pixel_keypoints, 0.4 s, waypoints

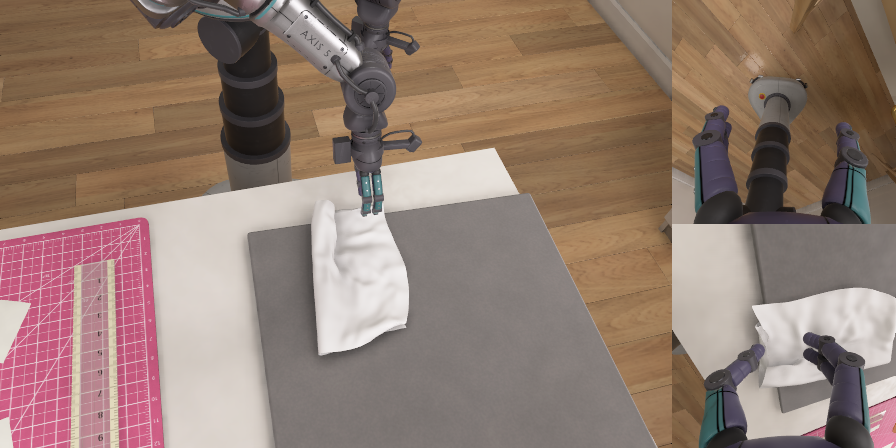R 41 -33 765, 3 77 64, 20 63 -75, 31, tips 0 -22 96, 8 21 97, -8 21 97. L 56 -234 914, -3 58 82, -52 69 -51, 83, tips 0 50 96, 8 -49 97, -8 -49 97. Camera 1510, 3 -58 -82

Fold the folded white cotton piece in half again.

R529352515524447516533485513t500500500i500500500m500500500 L540185500
